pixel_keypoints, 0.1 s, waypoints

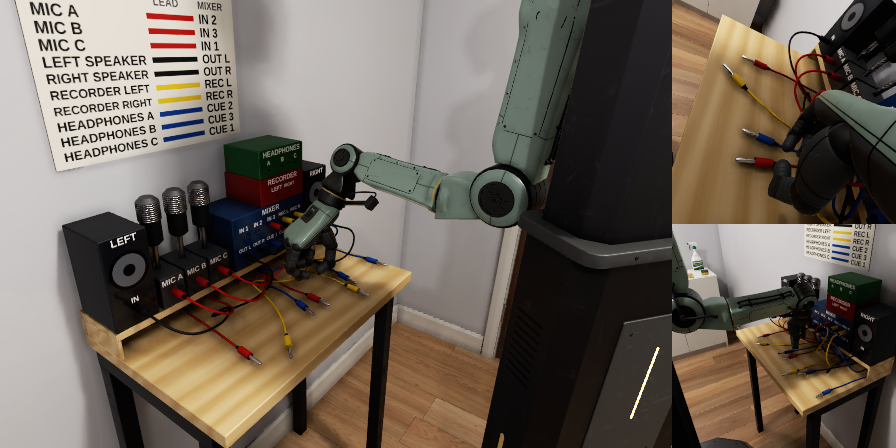R -51 116 956, 7 90 43, -88 26 -40, 5, tips 22 39 129, 24 73 131, 8 53 90, -13 48 80. Base. Camera 539, 2 -92 -39

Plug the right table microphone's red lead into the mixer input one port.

R467512517475579519464587509t500500500i500501500m500500500r500499500 B500500500
